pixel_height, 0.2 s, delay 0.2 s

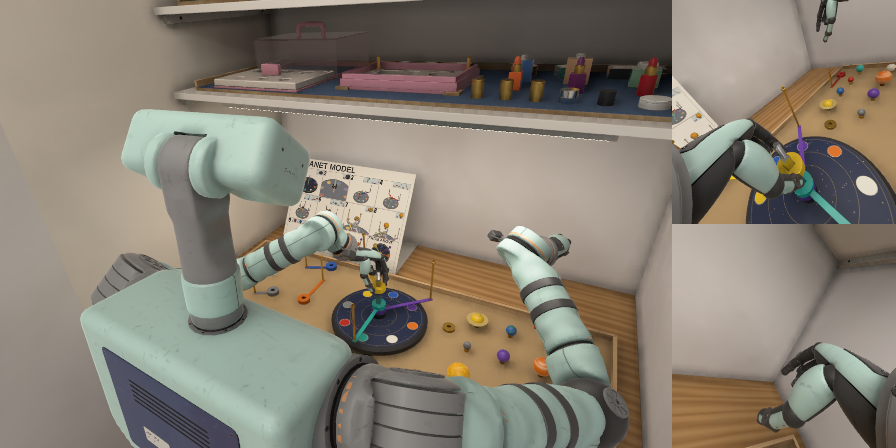R 439 536 775, 23 85 47, 87 -40 29, 35, tips 13 6 104, 13 71 105, 5 37 62. L 67 616 818, 23 93 -28, -78 0 -63, 16, tips 12 -19 104, 12 -59 105, 5 -37 53. Base. Camera 737, -3 48 88, 100 6 0

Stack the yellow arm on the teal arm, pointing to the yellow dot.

R548259201500500500501t500499500i500501500m500500500 L378288111500500500485t503465485i507534484m500500500 B500500500
